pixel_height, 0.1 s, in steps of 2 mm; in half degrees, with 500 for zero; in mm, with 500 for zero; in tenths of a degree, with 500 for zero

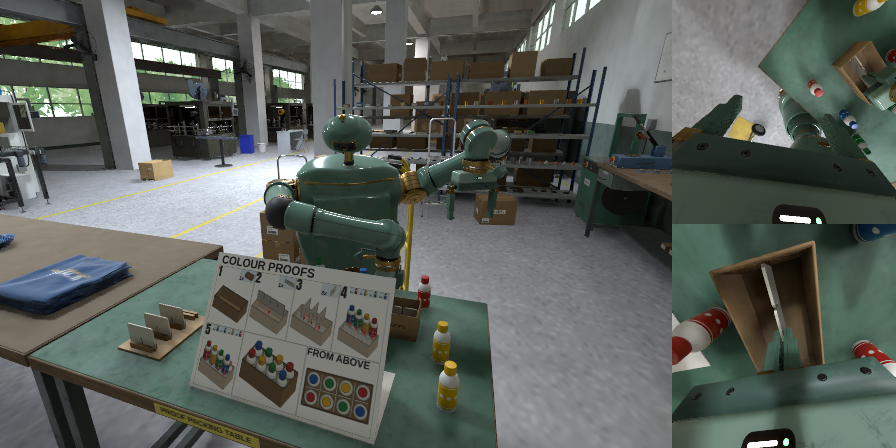R 130 520 850, 0 100 0, 34 0 94, 2. L 373 285 947, 0 100 0, -99 0 -17, 110. Base. Camera 1432, 0 31 95, 100 1 0

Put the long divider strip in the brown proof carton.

R384306456500500500514
